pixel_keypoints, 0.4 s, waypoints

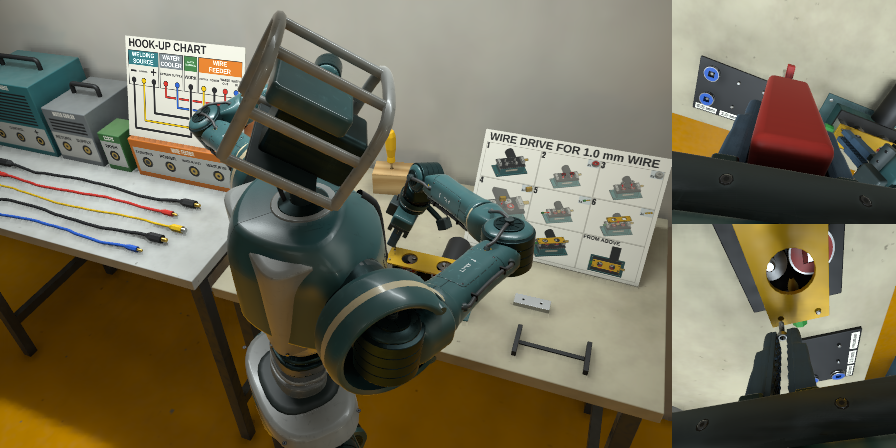R 136 36 1381, -25 65 72, -40 61 -69, 8. L -1 -168 1396, 8 77 63, 96 10 -25, 42. Base. Camera 1045, -8 -77 -63

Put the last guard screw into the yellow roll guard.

R573471501557518499555526503 L494325499508394501489392498 B500500500
